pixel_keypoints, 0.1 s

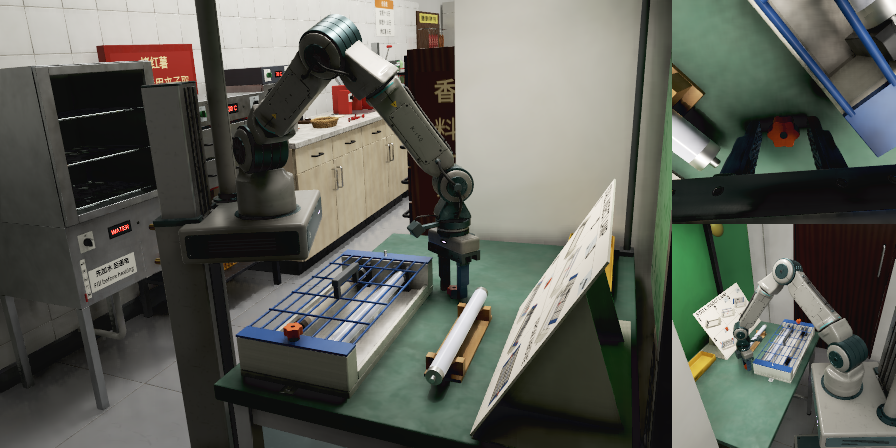R 245 133 1188, 7 96 27, -46 -21 86, 44. Base. Camera 485, -7 -96 -28

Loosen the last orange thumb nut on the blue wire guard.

R615497495624588493607573496 B500500500
